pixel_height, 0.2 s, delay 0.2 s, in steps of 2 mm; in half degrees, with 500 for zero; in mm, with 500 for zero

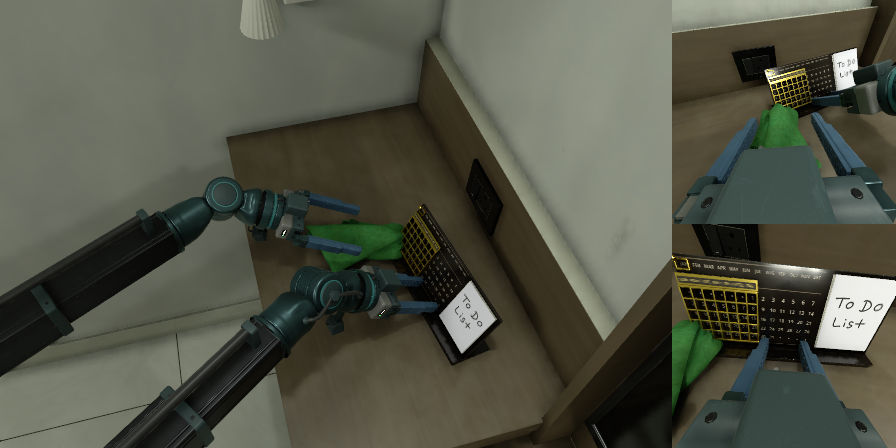R 150 894 526, 75 58 31, 38 0 -92, 44. L 29 842 628, 93 36 1, 1 0 -100, 80. Camera 1706, 0 80 61, 100 0 0

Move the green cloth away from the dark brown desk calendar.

R424295402498502504501 L368238415500502518500
